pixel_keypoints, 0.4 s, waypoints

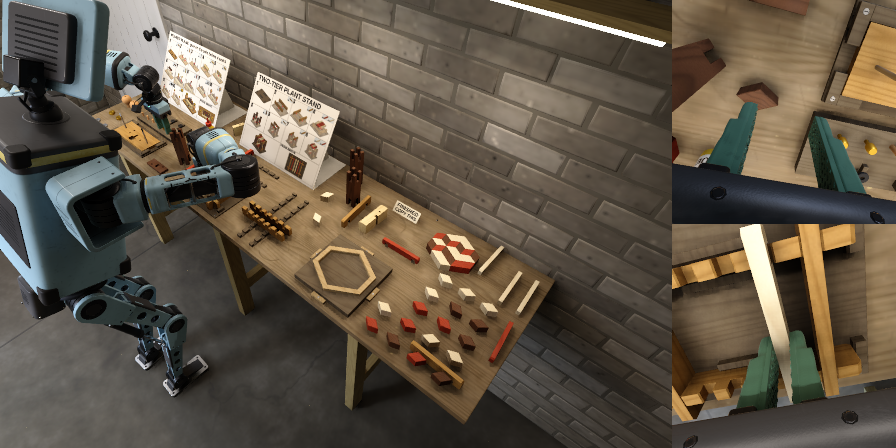R -433 -130 1505, 0 67 74, 76 48 -44, 11. L -670 -374 1642, 0 67 74, -76 -48 44, 44. Base. Camera 1076, 0 -67 -74

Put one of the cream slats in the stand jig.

R372411509378447507382451510 L319315500 B500500500
